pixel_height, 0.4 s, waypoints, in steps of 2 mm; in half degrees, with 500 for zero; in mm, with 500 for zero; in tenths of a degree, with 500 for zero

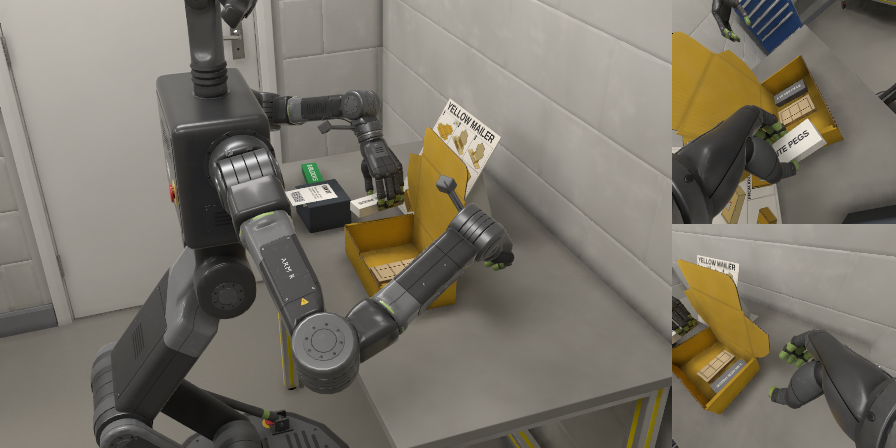R 219 791 1196, -31 81 49, 84 0 54, 47, tips 15 15 124, 21 77 125, 4 78 125, -13 78 122, -27 80 109. L 68 880 1573, 0 100 0, -43 0 90, 37, tips 15 -18 124, 20 -70 125, 4 -70 125, -12 -69 122, -27 -87 110. Base. Camera 1802, -1 51 86, 100 3 0

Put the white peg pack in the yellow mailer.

R476243514513528505499t500500500i500500500m500500500r500500500l500500500 L388225449503519501485t500479496i501511497m500508497r500502500l499497499
